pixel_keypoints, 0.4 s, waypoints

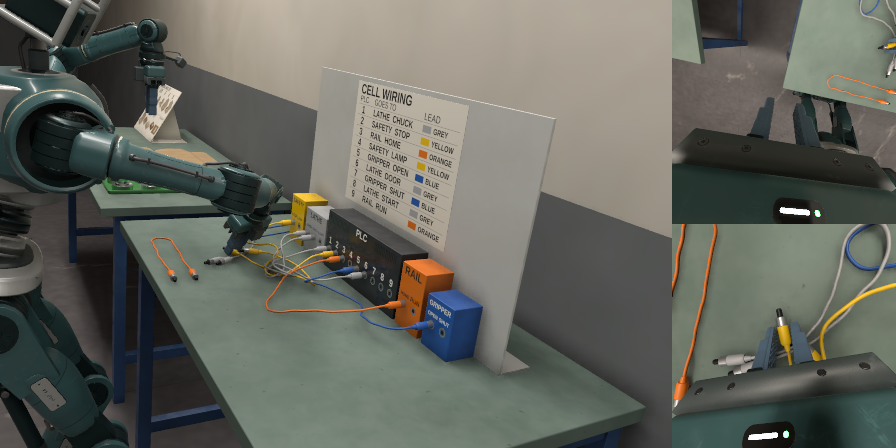R -264 63 1586, -48 70 54, 61 -17 77, 20. L -509 -315 1699, -11 95 29, 47 31 -83, 28. Base. Camera 572, 11 -95 -29

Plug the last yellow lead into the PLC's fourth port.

R416486500394537505400534495 L317262500 B500500500
